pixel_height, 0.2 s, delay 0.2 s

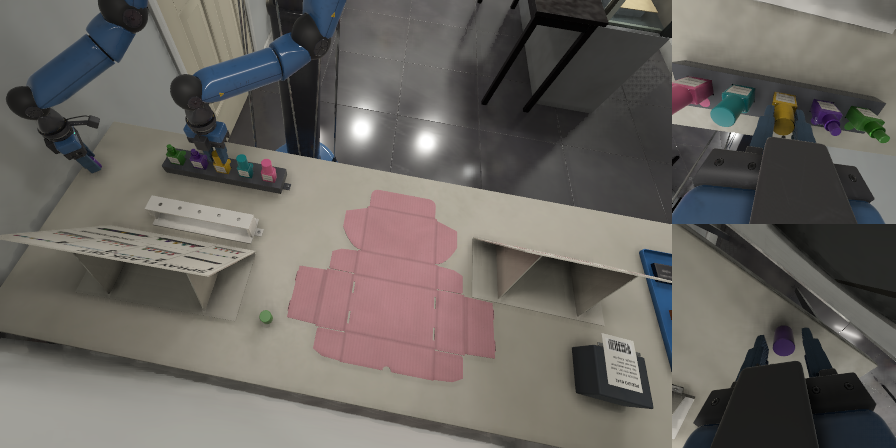R -699 798 582, 0 100 0, -57 0 82, 50. L -299 731 566, 0 100 0, -98 0 18, 28. Base. Camera 827, 5 90 44, 100 -6 0

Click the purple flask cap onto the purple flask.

R091162023500500500469 L218156093500500500491 B500500500
